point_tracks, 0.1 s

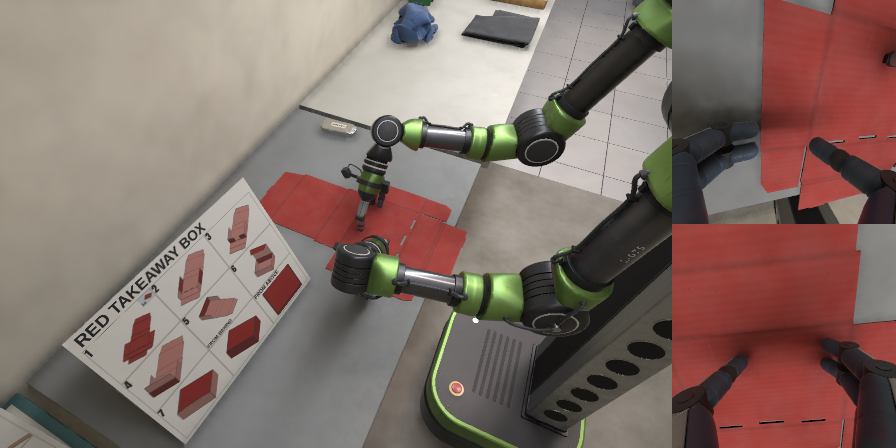R 89 -28 1108, 1 64 77, 46 -68 57, 79, tips 0 -49 146, 12 48 147, -12 48 147. L 89 122 978, 12 44 89, 44 -83 35, 48, tips 0 33 129, 12 -32 130, -12 -32 130. Base. Camera 847, 0 -65 -76
0: (370.6, 180.3, 1.016)
1: (360.2, 225.2, 1.080)
2: (375.5, 200.4, 1.136)
3: (0.000, -0.049, 0.146)
4: (0.012, 0.048, 0.147)
5: (-0.012, 0.048, 0.147)
10: (370.2, 255.6, 0.871)
11: (378.3, 262.2, 0.990)
12: (366.7, 287.1, 0.966)
13: (0.000, 0.033, 0.129)
14: (0.012, -0.032, 0.130)
15: (-0.012, -0.032, 0.130)
base: (0.000, 0.000, 0.000)

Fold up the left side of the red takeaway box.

0: (370.7, 184.4, 1.026)
1: (360.2, 228.7, 1.090)
2: (375.4, 203.8, 1.147)
10: (370.3, 257.3, 0.874)
11: (378.2, 263.8, 0.993)
12: (366.6, 288.8, 0.969)
